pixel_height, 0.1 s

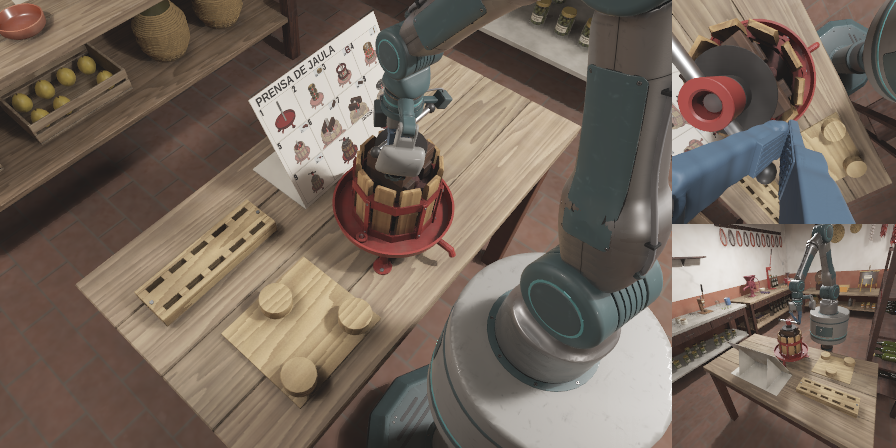R 105 723 623, 1 100 0, -2 0 -100, 0. Base. Camera 1029, 0 83 55, 100 1 0

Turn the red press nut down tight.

R382154306500497501501 B500500500
